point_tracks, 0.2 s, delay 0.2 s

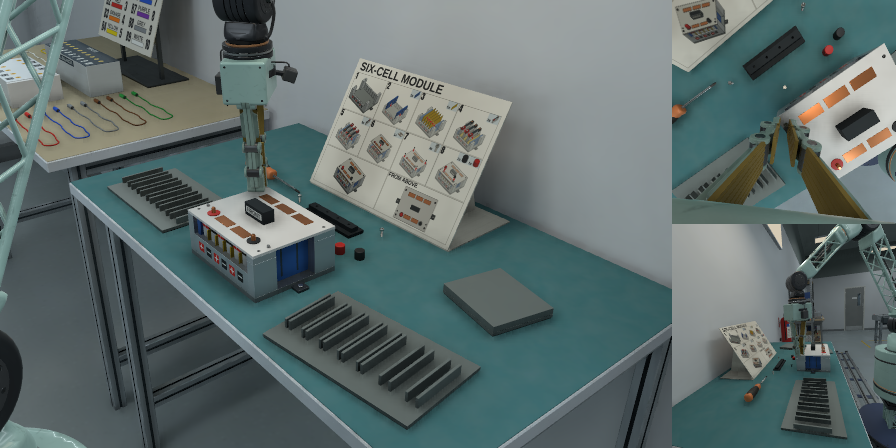R -154 -90 1365, 1 89 45, -7 45 -89, 14. Camera 668, 0 -89 -46
0: (251.7, 117.6, 1.311)
1: (257.5, 173.4, 1.380)
2: (254.4, 180.4, 1.350)

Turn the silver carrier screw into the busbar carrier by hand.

0: (253.8, 120.1, 1.299)
1: (258.6, 176.2, 1.369)
2: (255.8, 182.8, 1.341)
